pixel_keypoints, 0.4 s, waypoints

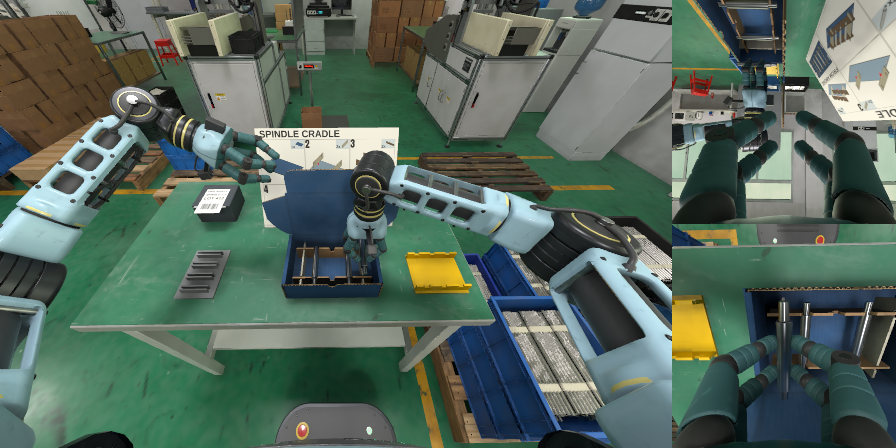R 66 68 549, 1 68 73, -100 1 0, 10, tips 19 -13 130, 19 13 131, -19 13 131, -19 -13 130. L -142 -120 467, 88 31 35, -2 -73 69, 19, tips 19 20 131, 19 -16 131, -19 -15 131, -19 19 131. Base. Head 0 47. Camera 552, 0 -68 -73

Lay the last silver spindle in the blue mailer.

R494496533499544529491545529t500512495i500480491m500480491r500517492 L370375500432407495430420504t500500499i500500500m500500500r500499499 B500500500
